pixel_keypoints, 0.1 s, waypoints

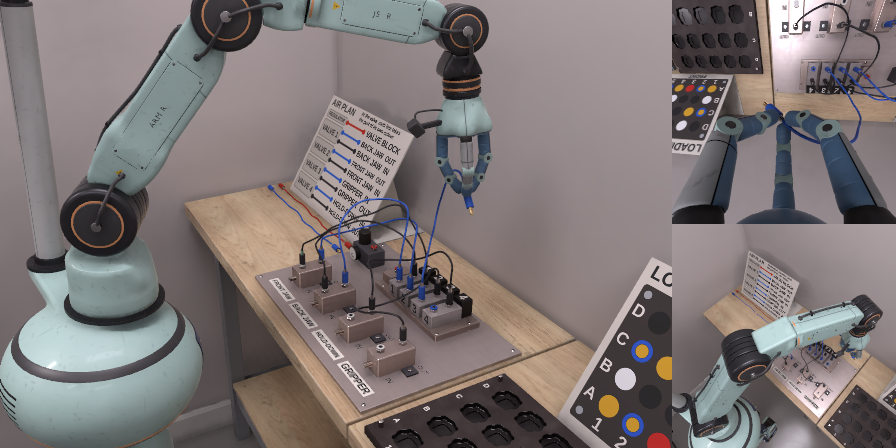R 215 -65 1100, 11 92 37, 7 -38 92, 8, tips 0 -16 147, 9 5 148, -9 4 147. Camera 755, -2 -90 -44

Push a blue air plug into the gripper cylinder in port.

R607300478611412481610406477t500499500i498499499m501499499
